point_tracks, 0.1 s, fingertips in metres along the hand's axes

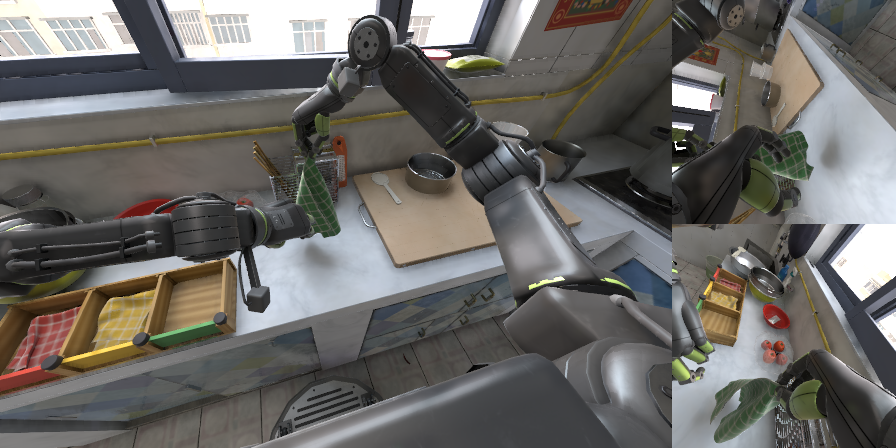R -49 -157 500, -1 67 74, -98 -16 14, 0, tips 21 51 120, 24 59 126, 5 39 118, -10 43 56, -22 42 51. L -101 29 482, -23 25 94, -87 39 -32, 43, tips 15 -17 124, 24 -76 125, 6 -76 125, -10 -40 66, -21 -39 59. Base. Head -15 48. Camera 602, 0 -67 -74
0: (308.7, 93.6, 0.410)
1: (317.4, 153.2, 0.498)
2: (308.8, 152.1, 0.501)
3 thumb: (0.021, 0.051, 0.120)
4 index: (0.024, 0.059, 0.126)
5 middle: (0.005, 0.039, 0.118)
6 ring: (-0.010, 0.043, 0.056)
7 little: (-0.022, 0.042, 0.051)
10: (290.6, 222.5, 0.369)
11: (274.1, 242.5, 0.472)
12: (301.5, 230.6, 0.492)
13 thumb: (0.015, -0.017, 0.124)
14 index: (0.024, -0.076, 0.125)
15 middle: (0.006, -0.076, 0.125)
16 ring: (-0.010, -0.040, 0.066)
17 little: (-0.021, -0.039, 0.059)
base: (0.000, 0.000, 0.000)
head: (-0.262, 0.837)

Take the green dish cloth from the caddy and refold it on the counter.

0: (308.8, 93.7, 0.411)
1: (317.4, 153.5, 0.498)
2: (309.1, 151.9, 0.502)
3 thumb: (0.020, 0.072, 0.107)
4 index: (0.020, 0.037, 0.117)
5 middle: (0.005, 0.039, 0.117)
6 ring: (-0.010, 0.044, 0.056)
10: (301.5, 221.6, 0.372)
11: (280.6, 240.4, 0.474)
12: (307.3, 228.0, 0.495)
16 ring: (-0.010, -0.040, 0.067)
head: (-0.264, 0.837)
